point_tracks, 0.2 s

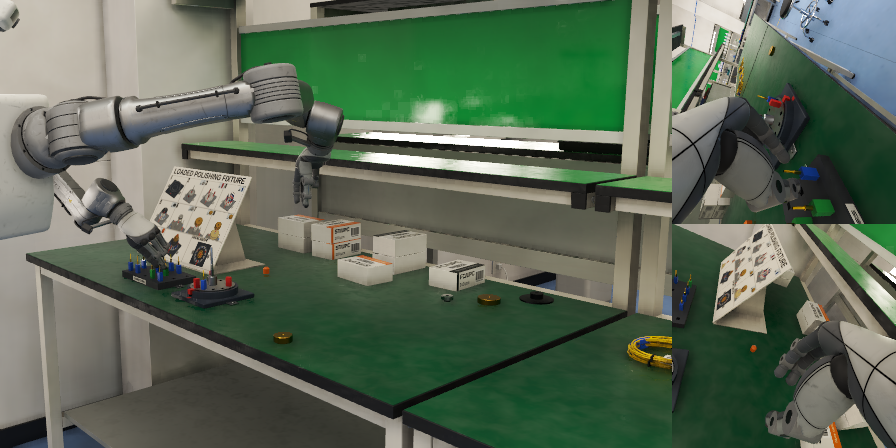R -83 -61 1895, -9 98 17, -22 -19 96, 40, tips 14 23 134, 26 79 135, 7 79 135, -11 43 71. L -462 104 1978, 42 80 42, -67 -4 74, 10, tips 15 -32 134, 17 -70 135, 7 -47 80, -11 -44 71. Base. Camera 515, 0 -98 -18
0: (306.1, 150.7, 1.874)
1: (304.1, 200.5, 1.867)
2: (299.8, 196.7, 1.924)
3: (0.014, 0.023, 0.134)
4: (0.026, 0.079, 0.135)
5: (0.007, 0.079, 0.135)
6: (-0.011, 0.043, 0.071)
10: (133.2, 226.1, 1.928)
11: (154.8, 262.6, 1.990)
12: (160.6, 263.5, 1.967)
13: (0.015, -0.032, 0.134)
14: (0.017, -0.070, 0.135)
15: (0.007, -0.047, 0.080)
16: (-0.011, -0.044, 0.071)
base: (0.000, 0.000, 0.000)

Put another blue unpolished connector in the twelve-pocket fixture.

0: (306.1, 150.7, 1.875)
1: (304.1, 200.5, 1.867)
2: (299.7, 196.6, 1.924)
3: (0.014, 0.022, 0.133)
5: (0.007, 0.078, 0.135)
10: (133.0, 226.5, 1.927)
11: (154.7, 262.7, 1.990)
12: (160.7, 263.6, 1.967)
14: (0.016, -0.069, 0.135)
